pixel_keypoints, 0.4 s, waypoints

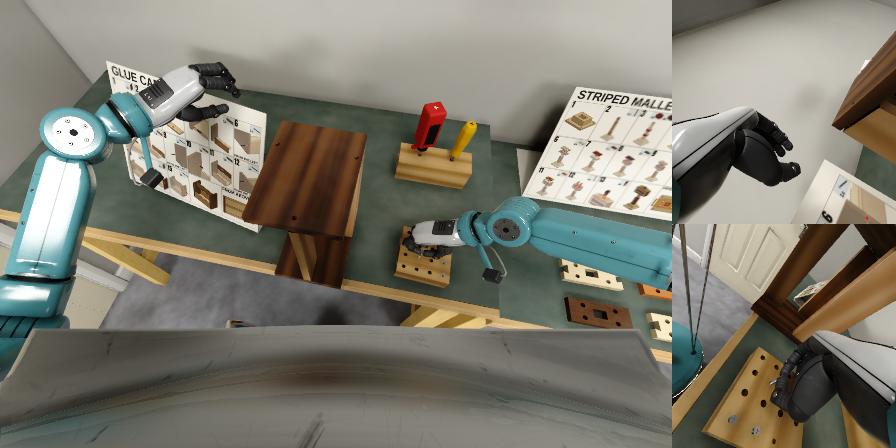R 194 66 670, 0 47 88, -93 -32 18, 0, tips 18 37 106, 19 54 107, 7 44 68. L -194 -220 518, 42 -25 87, -62 62 48, 21, tips 15 -29 124, 21 -64 126, 4 -65 125. Base. Head 0 62. Camera 1480, 0 -47 -88

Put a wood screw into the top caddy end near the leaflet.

R600501477t500501499i501498499m500500500 L328299500385329502397297497t500501500i500500500m500500500 B500500500
